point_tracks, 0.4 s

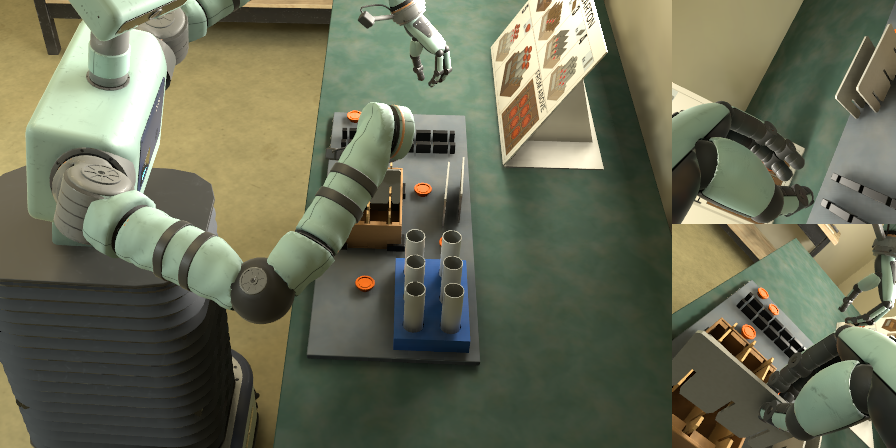R 72 -84 1514, 2 68 73, 12 -73 68, 0, tips 13 33 104, 20 44 105, 6 45 105. L 170 -272 1711, 2 73 68, -85 -35 40, 13, tips 12 -26 105, 20 -51 105, 6 -52 106. Base. Camera 1146, -2 -73 -68
0: (380.2, 115.5, 1.427)
1: (378.4, 175.8, 1.508)
2: (379.4, 167.4, 1.521)
3: (0.013, 0.033, 0.104)
4: (0.020, 0.044, 0.105)
5: (0.006, 0.045, 0.105)
10: (430.3, 19.2, 1.629)
11: (418.9, 73.8, 1.717)
12: (434.7, 78.9, 1.704)
13: (0.012, -0.026, 0.105)
14: (0.020, -0.051, 0.105)
15: (0.006, -0.052, 0.106)
base: (0.000, 0.000, 0.000)

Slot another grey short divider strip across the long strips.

0: (381.0, 119.2, 1.442)
1: (379.4, 178.9, 1.523)
2: (379.8, 170.6, 1.536)
3: (0.014, 0.038, 0.102)
4: (0.019, 0.040, 0.104)
5: (0.005, 0.042, 0.104)
10: (430.4, 19.2, 1.630)
11: (418.9, 73.7, 1.718)
12: (434.8, 78.9, 1.705)
14: (0.020, -0.052, 0.105)
